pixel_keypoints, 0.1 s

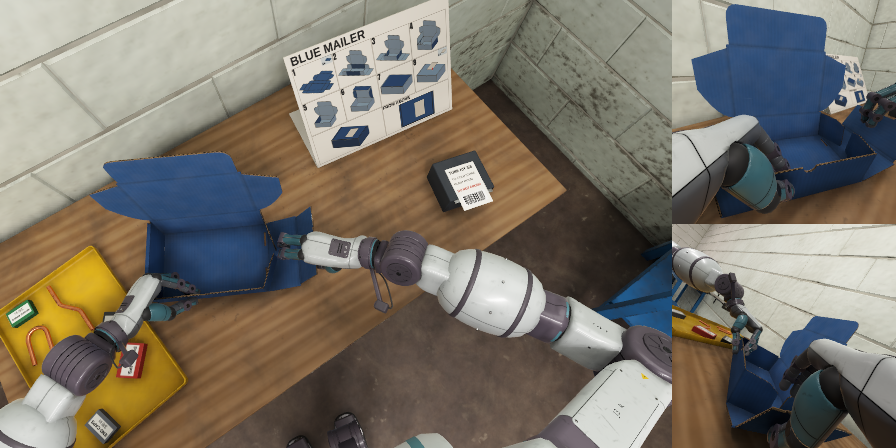R -82 76 914, -53 15 84, -81 -38 -44, 53, tips 21 21 153, 30 94 154, 6 94 155. L -332 163 920, 57 12 82, 11 97 -22, 0, tips 22 -47 153, 30 -64 155, 5 -64 154. Base. Camera 978, 0 -33 -94

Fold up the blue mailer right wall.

R482538502474555503449539515t501506499i500497499m500498499 L306607507355613506355599506t501472489i499520490m501509496
